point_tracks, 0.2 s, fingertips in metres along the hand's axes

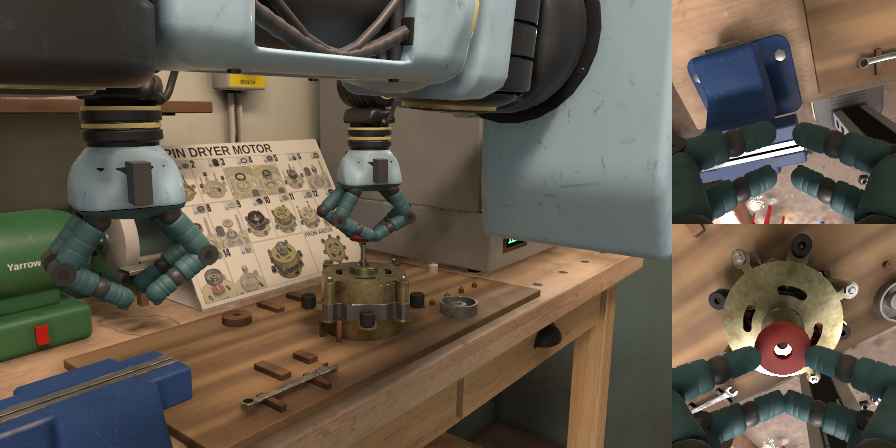R 46 29 838, 0 98 18, 96 -6 29, 27, tips 19 -22 109, 19 21 109, -19 6 108, -19 -6 108. L -164 69 490, 0 98 18, 84 -10 53, 10, tips 19 13 109, 19 -13 109, -19 -13 109, -19 13 109. Base. Camera 318, 0 -98 -18
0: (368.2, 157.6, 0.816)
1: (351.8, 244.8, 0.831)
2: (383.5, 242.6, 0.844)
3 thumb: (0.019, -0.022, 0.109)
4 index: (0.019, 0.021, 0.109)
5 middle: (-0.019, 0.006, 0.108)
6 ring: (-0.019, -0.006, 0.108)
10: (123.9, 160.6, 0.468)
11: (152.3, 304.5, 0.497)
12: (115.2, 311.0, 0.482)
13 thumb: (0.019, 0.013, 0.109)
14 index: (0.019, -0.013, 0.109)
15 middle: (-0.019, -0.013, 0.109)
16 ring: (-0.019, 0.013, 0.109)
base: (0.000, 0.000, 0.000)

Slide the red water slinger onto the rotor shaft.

0: (368.5, 161.6, 0.816)
1: (357.2, 248.4, 0.833)
2: (379.0, 246.8, 0.842)
3 thumb: (0.019, -0.018, 0.107)
4 index: (0.019, 0.013, 0.105)
5 middle: (-0.019, 0.002, 0.105)
6 ring: (-0.019, -0.002, 0.105)
10: (124.1, 160.5, 0.468)
11: (152.2, 304.6, 0.497)
12: (115.5, 310.9, 0.482)
14 index: (0.019, -0.013, 0.110)
15 middle: (-0.019, -0.012, 0.108)
